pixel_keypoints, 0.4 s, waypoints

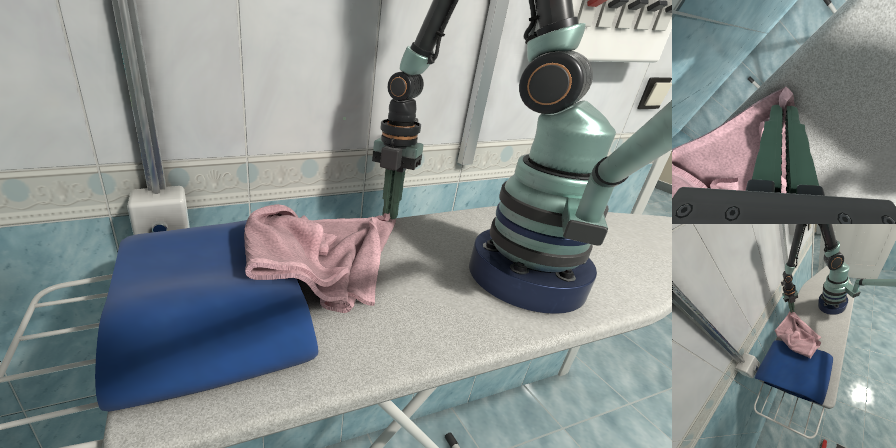R 106 -24 765, -4 88 47, 87 26 -42, 3. Camera 1244, 5 -88 -47

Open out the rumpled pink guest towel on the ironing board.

R562387490551476484560477498
